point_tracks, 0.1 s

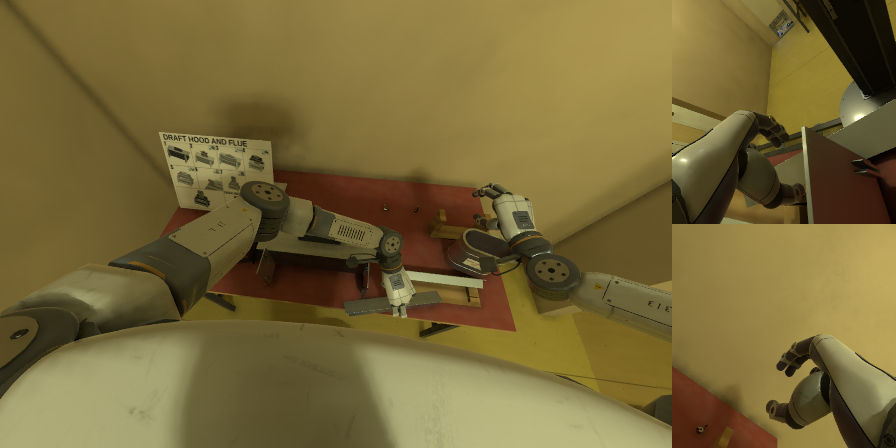R 366 -47 573, -3 -22 97, -3 -97 -22, 41, tips 15 19 124, 24 75 126, 6 74 125, -10 40 66, -21 40 59. L 175 234 695, 17 53 83, -25 -79 56, 59, tips 15 -10 125, 24 -84 125, 7 -83 126, -10 -40 66, -21 -39 60. Base. Camera 776, 0 -53 -85
0: (516.6, 213.2, 0.456)
1: (476.9, 216.4, 0.580)
2: (479.4, 192.8, 0.566)
3: (0.015, 0.019, 0.124)
4: (0.024, 0.075, 0.126)
5: (0.006, 0.074, 0.125)
6: (-0.010, 0.040, 0.066)
7: (-0.021, 0.040, 0.059)
10: (393.1, 287.2, 0.596)
11: (386.7, 286.3, 0.717)
12: (396.6, 311.3, 0.673)
13: (0.015, -0.010, 0.125)
14: (0.024, -0.084, 0.125)
15: (0.007, -0.083, 0.126)
16: (-0.010, -0.040, 0.066)
17: (-0.021, -0.039, 0.060)
base: (0.000, 0.000, 0.000)

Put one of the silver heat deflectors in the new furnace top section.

0: (516.6, 213.2, 0.456)
1: (476.8, 216.4, 0.580)
2: (479.4, 192.8, 0.566)
5: (0.006, 0.075, 0.125)
7: (-0.022, 0.040, 0.059)
10: (392.0, 288.5, 0.607)
11: (385.9, 287.1, 0.729)
12: (395.6, 311.8, 0.685)
13: (0.015, -0.010, 0.124)
14: (0.024, -0.083, 0.126)
15: (0.007, -0.084, 0.126)
